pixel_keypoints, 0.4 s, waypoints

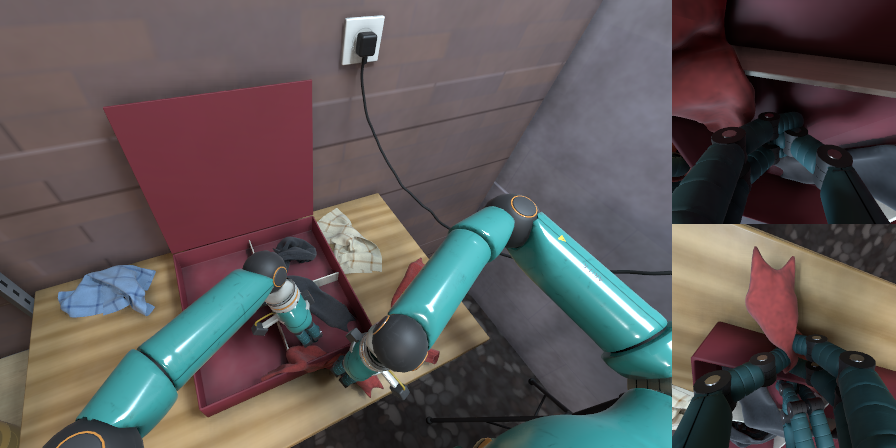R 27 264 631, -24 46 85, -69 54 -49, 0, tips 0 -2 140, 12 7 145, -12 8 146. L -50 236 700, 29 67 69, -42 -55 72, 0, tips 0 -10 139, 12 8 141, -12 9 142. Base. Camera 1447, 8 -65 -75

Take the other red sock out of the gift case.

R533688495516694496509705496t500520487i500479489m500477487 L454624514473660512477671512t500515506i500488506m500487505
